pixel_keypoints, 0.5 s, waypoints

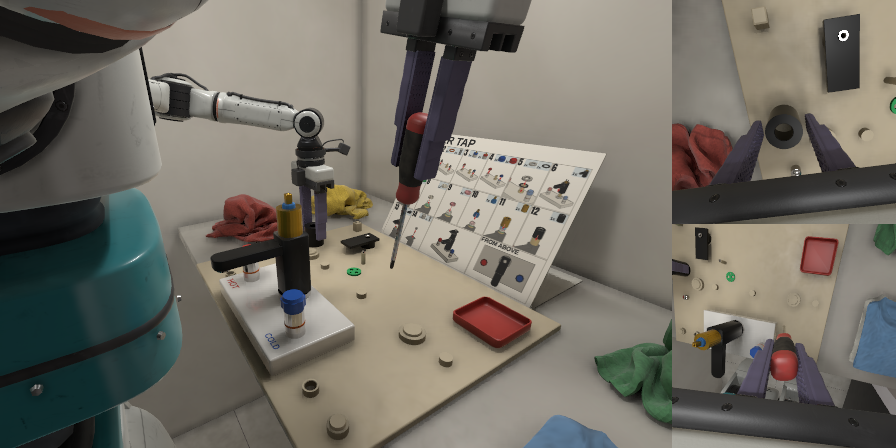R 87 -70 391, -9 85 52, 52 49 -70, 29. L -55 15 879, 2 93 37, 53 30 -79, 60. Base. Camera 382, -2 -93 -36

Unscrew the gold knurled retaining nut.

R604223499571399475583409526 L471362416 B500500500
